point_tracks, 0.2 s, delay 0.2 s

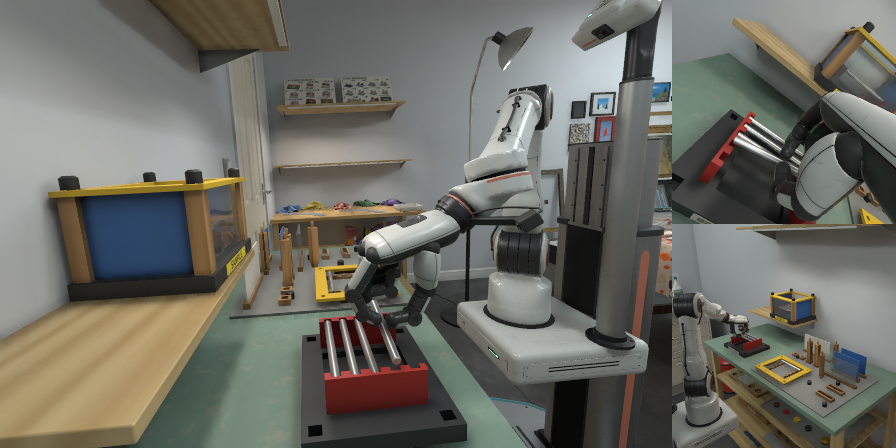R 69 156 506, -20 97 14, -97 -18 -15, 0, tips 25 53 155, 26 80 156, 9 64 89, -14 61 79, -31 59 72. Base. Camera 342, -5 -98 -18
0: (398.6, 249.8, 0.490)
1: (386.8, 326.3, 0.508)
2: (374.3, 324.6, 0.505)
3: (0.025, 0.053, 0.155)
4: (0.026, 0.080, 0.156)
5: (0.009, 0.064, 0.089)
6: (-0.014, 0.061, 0.079)
7: (-0.031, 0.059, 0.072)
base: (0.000, 0.000, 0.000)

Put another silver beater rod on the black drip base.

0: (398.4, 254.5, 0.491)
1: (386.7, 330.6, 0.510)
2: (374.2, 328.8, 0.507)
3: (0.026, 0.059, 0.152)
4: (0.026, 0.076, 0.155)
6: (-0.015, 0.061, 0.079)
7: (-0.030, 0.059, 0.073)
